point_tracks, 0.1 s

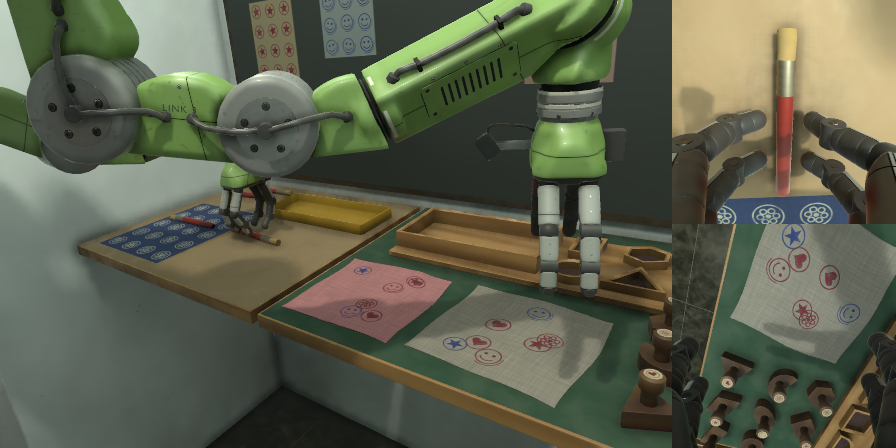R 250 30 557, 10 93 35, 28 -37 88, 126, tips 18 -74 147, 18 74 147, -18 74 147, -18 -74 147. L -183 1 1078, 10 93 35, -67 32 -67, 27, tips 18 22 146, 18 -22 146, -18 -22 146, -18 22 146. Base. Camera 398, -10 -93 -35
0: (565.2, 144.1, 0.515)
1: (567.3, 280.8, 0.493)
2: (552.2, 225.5, 0.622)
3: (0.018, -0.074, 0.147)
4: (0.018, 0.074, 0.147)
5: (-0.018, 0.074, 0.147)
6: (-0.018, -0.074, 0.147)
10: (241.3, 169.8, 1.036)
11: (241.6, 227.2, 1.062)
12: (258.9, 220.1, 1.094)
13: (0.018, 0.022, 0.146)
14: (0.018, -0.022, 0.146)
15: (-0.018, -0.022, 0.146)
16: (-0.018, 0.022, 0.146)
base: (0.000, 0.000, 0.000)

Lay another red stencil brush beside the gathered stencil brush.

0: (565.0, 144.0, 0.515)
1: (567.1, 280.7, 0.493)
2: (552.0, 225.4, 0.622)
10: (242.0, 177.3, 1.041)
11: (242.5, 234.2, 1.068)
12: (259.6, 226.9, 1.099)
